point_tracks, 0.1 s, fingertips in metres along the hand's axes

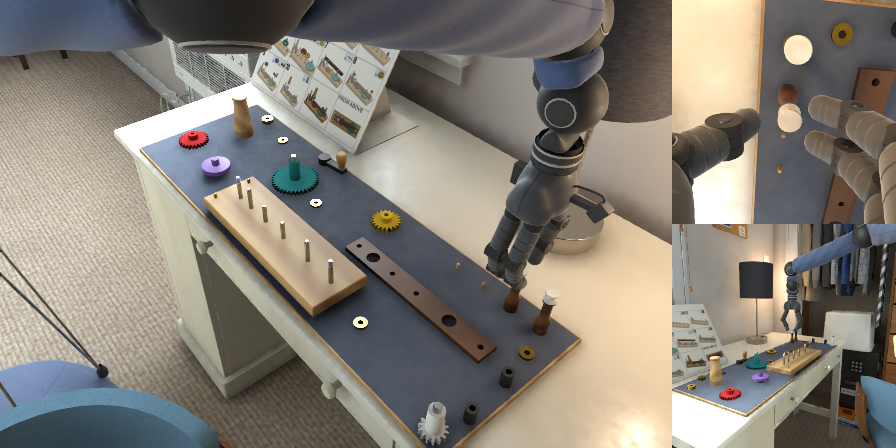R 274 56 831, 1 75 66, -76 43 -48, 35, tips 0 -30 177, 15 28 178, -15 28 178. Base. Camera 701, -1 -75 -66
0: (542.2, 197.0, 0.751)
1: (534.4, 252.7, 0.844)
2: (511.4, 270.4, 0.817)
3 thumb: (0.000, -0.030, 0.177)
4 index: (0.015, 0.028, 0.178)
5 middle: (-0.015, 0.028, 0.178)
base: (0.000, 0.000, 0.000)

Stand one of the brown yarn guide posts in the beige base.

0: (539.7, 203.7, 0.759)
1: (532.6, 258.1, 0.852)
2: (509.5, 276.0, 0.825)
4 index: (0.015, 0.029, 0.178)
5 middle: (-0.015, 0.029, 0.178)
base: (0.000, 0.000, -0.001)
